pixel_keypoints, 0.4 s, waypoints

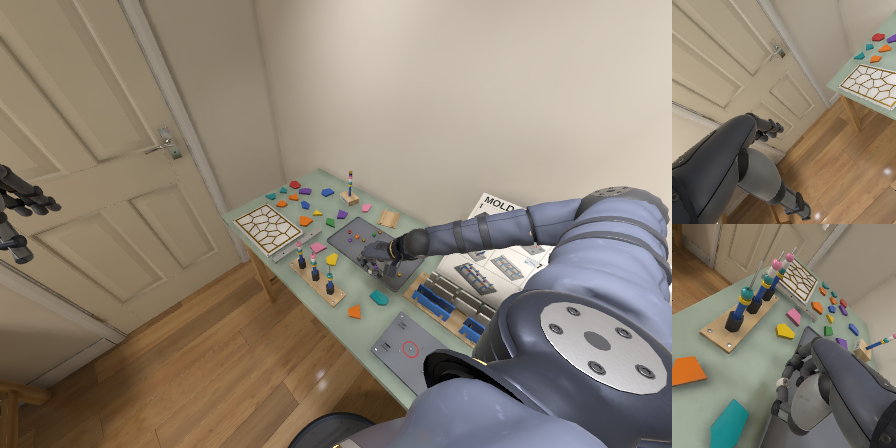R 111 152 720, -2 74 67, -76 -45 47, 3, tips 18 34 106, 19 58 108, 6 45 64, -10 42 57, -22 41 52. L -441 5 329, 0 73 69, 51 59 -62, 96, tips 15 12 123, 21 -106 124, 4 -106 125, -13 -107 122, -28 -104 102. Base. Head -31 44. Camera 669, 0 -72 -69

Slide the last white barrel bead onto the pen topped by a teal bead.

R508496310509544343504542332t500502499i501496498m500500500r501499501l500500500 L120388498 B500500500 E501500
